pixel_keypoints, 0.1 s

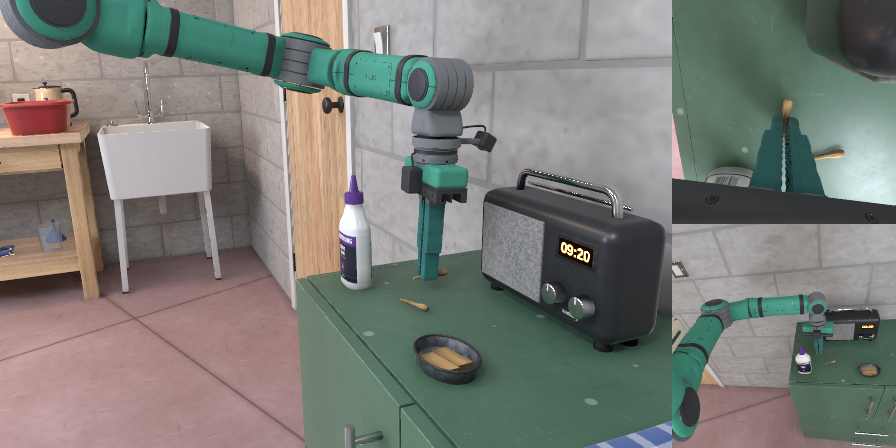R 139 70 861, -2 97 25, 23 25 -94, 5. Camera 1129, -3 -96 -26

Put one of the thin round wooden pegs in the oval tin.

R596450478588564478591570482
